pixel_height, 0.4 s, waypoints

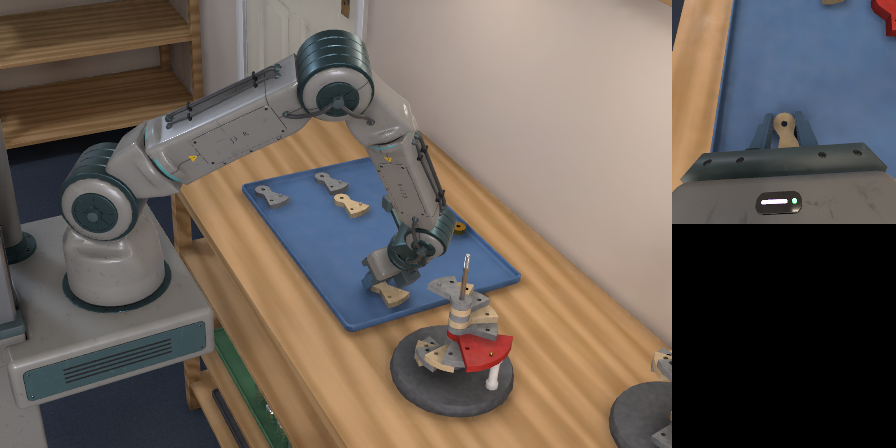R 109 1001 1315, -31 82 48, 84 0 54, 30. Base. Camera 1024, 2 56 83, 100 -3 0

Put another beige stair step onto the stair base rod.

R377270042500500500490 B500500500
